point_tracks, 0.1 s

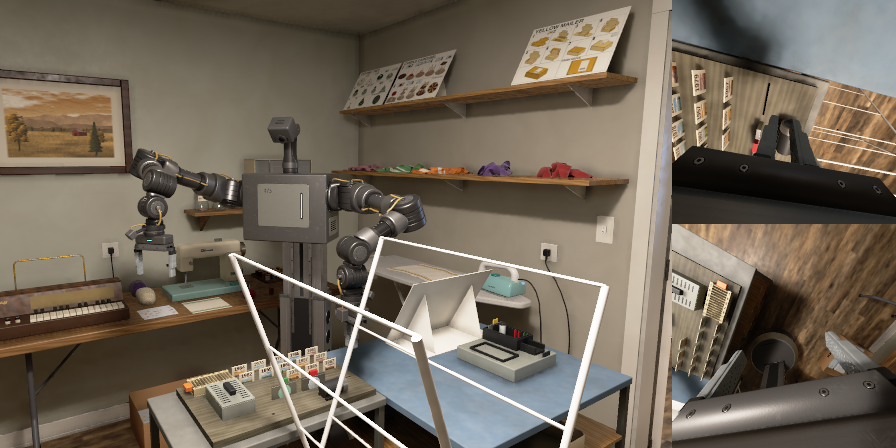R -576 153 1530, 0 99 14, -96 -4 28, 110. L 47 360 1446, 0 99 13, 56 11 -82, 17. Base. Camera 1502, 0 -99 -14
0: (153.1, 233.9, 1.514)
1: (172.6, 272.3, 1.512)
2: (137.9, 269.6, 1.548)
10: (350.8, 303.5, 1.430)
11: (354.0, 343.9, 1.431)
12: (346.9, 340.0, 1.462)
base: (0.000, 0.000, 0.000)

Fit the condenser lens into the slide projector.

0: (153.1, 233.9, 1.514)
1: (172.6, 272.2, 1.512)
2: (137.9, 269.6, 1.548)
10: (331.6, 305.0, 1.416)
11: (334.9, 345.7, 1.417)
12: (328.0, 341.8, 1.448)
